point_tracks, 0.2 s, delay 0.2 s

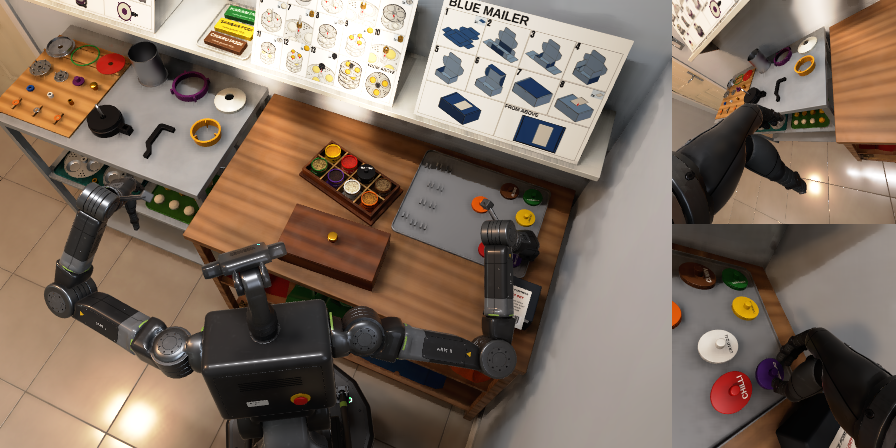R 508 80 1569, 3 49 87, 96 -26 11, 27, tips 15 26 124, 24 68 125, 6 68 125, -10 40 66, -21 39 59. L -528 -46 1469, 3 49 87, 11 86 -49, 96, tips 15 12 123, 21 -106 124, 4 -106 125, -13 -107 122, -28 -104 102. Base. Camera 1471, -3 -49 -87
0: (525.2, 231.1, 1.465)
1: (506.2, 253.4, 1.567)
2: (521.5, 249.1, 1.572)
3: (0.015, 0.026, 0.124)
4: (0.024, 0.068, 0.125)
5: (0.006, 0.068, 0.125)
6: (-0.010, 0.040, 0.066)
7: (-0.021, 0.039, 0.059)
10: (119.9, 180.6, 1.365)
11: (135.0, 224.6, 1.441)
12: (137.9, 187.6, 1.498)
13: (0.015, 0.012, 0.123)
14: (0.021, -0.106, 0.124)
15: (0.004, -0.106, 0.125)
16: (-0.013, -0.107, 0.122)
17: (-0.028, -0.104, 0.102)
base: (0.000, 0.000, 0.000)

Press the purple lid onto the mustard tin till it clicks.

0: (524.6, 230.6, 1.465)
1: (505.6, 253.0, 1.567)
2: (520.8, 248.6, 1.572)
5: (0.006, 0.069, 0.125)
7: (-0.021, 0.040, 0.059)
10: (119.9, 180.6, 1.364)
11: (135.0, 224.7, 1.440)
12: (138.0, 187.6, 1.497)
